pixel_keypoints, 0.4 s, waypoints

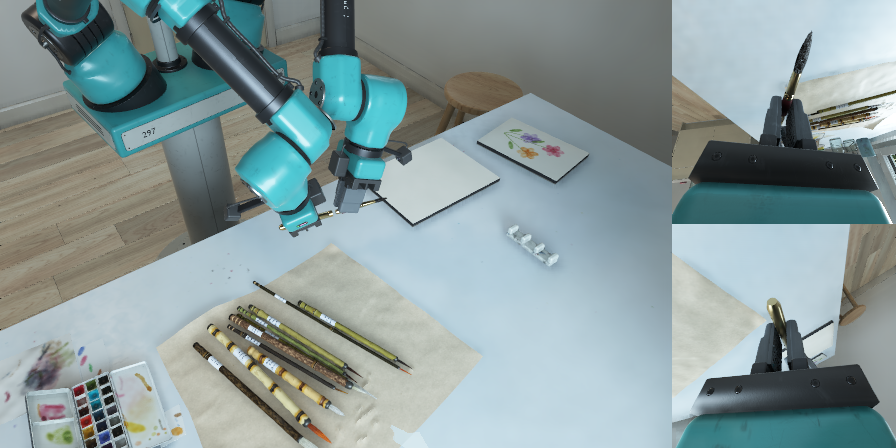R -52 -11 901, 20 33 92, -35 -85 39, 10. L 20 -37 924, -24 86 45, 36 51 -78, 10. Camera 1445, -1 -72 -70

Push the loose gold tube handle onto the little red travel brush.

R453447501475495503472480499 L528375500512472504508464496
